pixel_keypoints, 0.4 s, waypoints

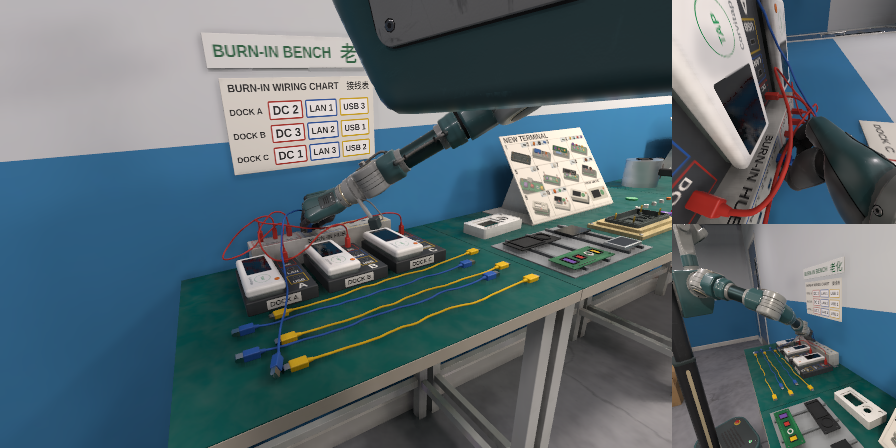R -67 12 836, -31 46 83, -90 13 -41, 0, tips 12 39 122, 15 63 125, 7 45 63, -10 43 56, -22 42 51. Base. Camera 345, -7 -95 -31

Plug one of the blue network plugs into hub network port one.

R486469497479502499470505496t503492502i500500500m500499507r500498508l501498507 B500500500
